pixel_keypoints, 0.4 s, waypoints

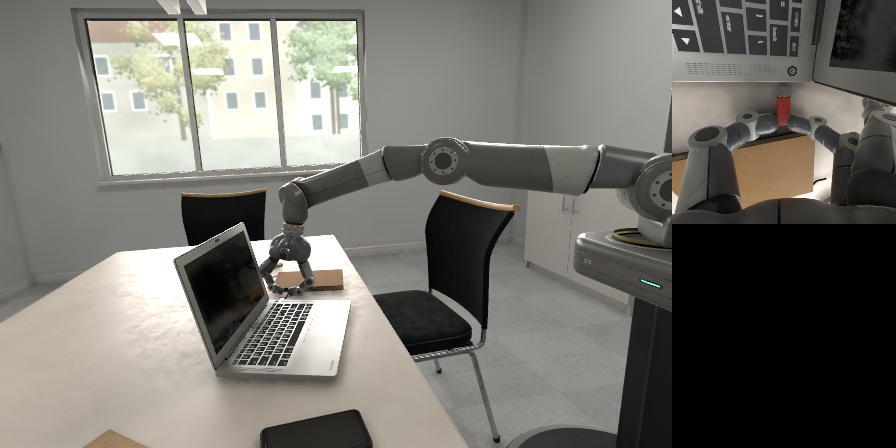R -144 196 1017, -14 98 15, -98 -16 10, 10, tips 0 -19 158, 30 107 170, 0 14 160, -30 106 170. Camera 1120, -5 -98 -20

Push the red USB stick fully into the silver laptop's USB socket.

R453541496452602497444600496t500503499i500500500m500495498r500500500
